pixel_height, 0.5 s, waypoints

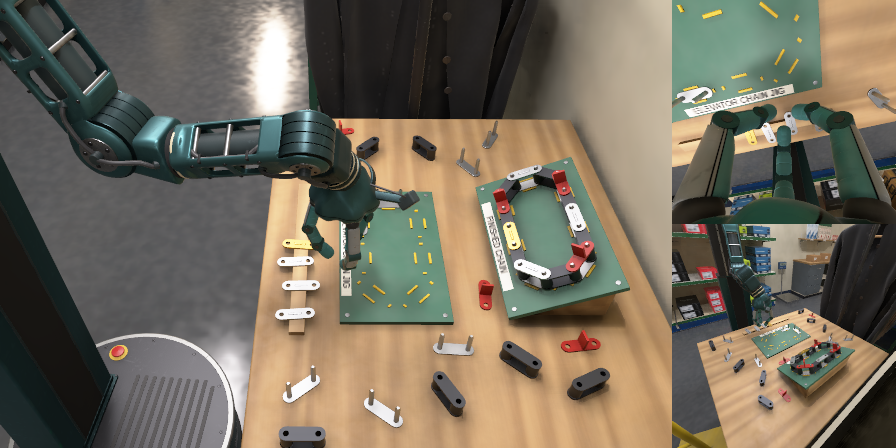R 12 666 611, -2 100 -6, -68 -5 -73, 22, tips 0 -19 153, 17 10 152, -17 10 152. Base. Camera 752, 0 70 71, 100 -1 0

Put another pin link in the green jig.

R319326083505569496499t500501500i500500500m500500500
